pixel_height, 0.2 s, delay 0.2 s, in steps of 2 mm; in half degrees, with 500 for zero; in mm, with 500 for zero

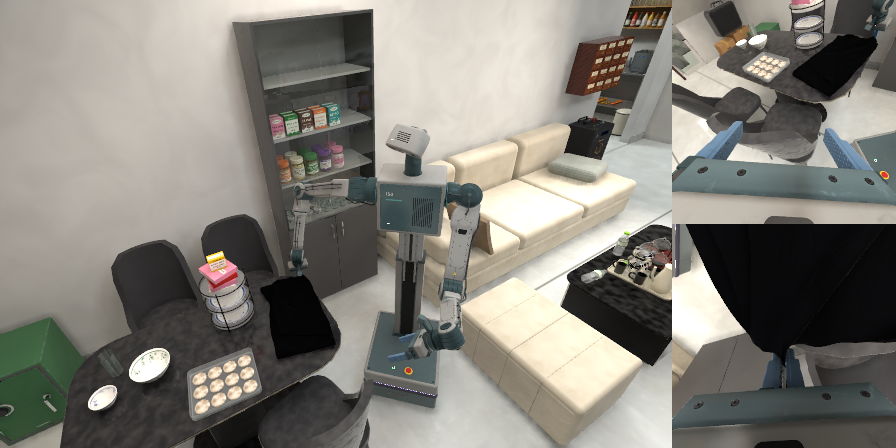R -339 1379 1577, -14 93 33, -96 -4 -29, 5. L 140 1063 775, -79 56 23, 45 29 85, 110. Camera 2162, -4 55 83, 100 8 0

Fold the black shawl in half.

R296269407511501504495 L397348550500500500500
